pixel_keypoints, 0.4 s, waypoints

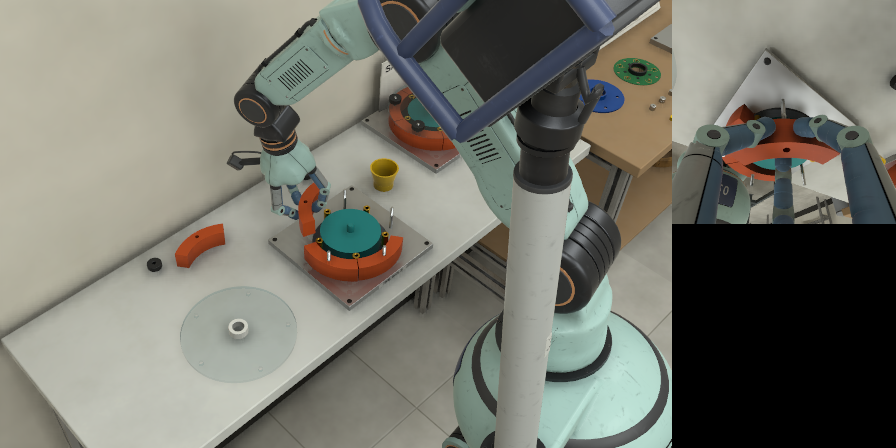R -62 -32 1423, 20 66 72, 59 -67 46, 25, tips 0 -18 145, 16 10 145, -21 11 146. Base. Camera 1932, 1 -69 -72

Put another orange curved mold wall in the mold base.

R448404504460484506470468502t499508496i494501498m516489491 B500500500
